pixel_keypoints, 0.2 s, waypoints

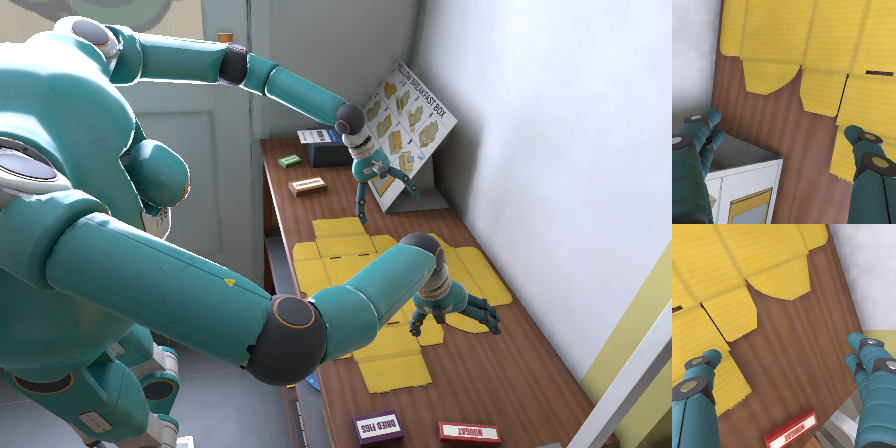R 218 189 912, 39 60 70, 91 -17 -37, 126, tips 0 -74 146, 12 71 147, -12 71 146. L 127 -49 1210, 41 78 47, -87 49 -5, 125, tips 0 71 146, 12 -71 147, -12 -71 147. Base. Camera 1533, 8 -79 -61

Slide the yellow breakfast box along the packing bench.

R598610509580663506651653512t500505500i500488500m500488500 L531414506527495507573453506t500498500i500511500m500511500
